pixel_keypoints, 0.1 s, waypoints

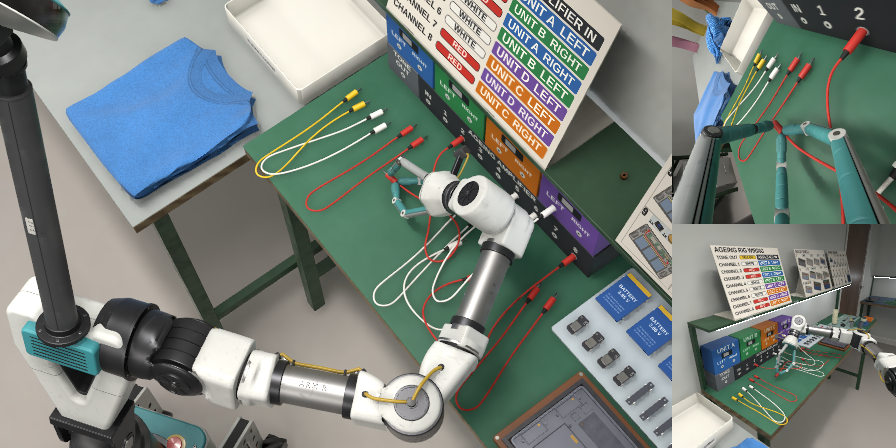R 120 -77 2053, -43 -15 89, 52 76 38, 13, tips 0 -24 199, 7 0 197, -7 0 197. Base. Camera 1829, -9 -46 -89

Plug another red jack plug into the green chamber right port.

R588450492563415494570442494i484499494m515499495 B500500500
